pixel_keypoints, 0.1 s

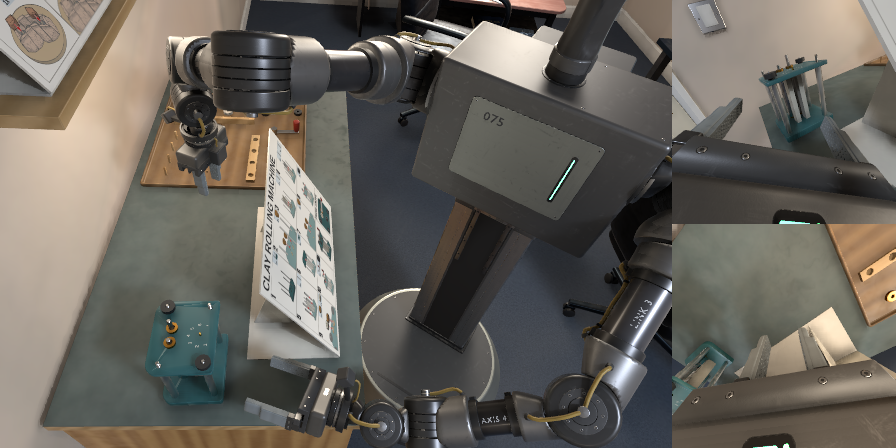R -272 -90 985, -7 64 77, 37 -70 61, 40. L -123 277 800, -95 -28 14, 22 -31 92, 110. Base. Camera 920, 7 -64 -77

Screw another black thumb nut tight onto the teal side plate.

R372353539374431535385404535 L494769500 B500500500
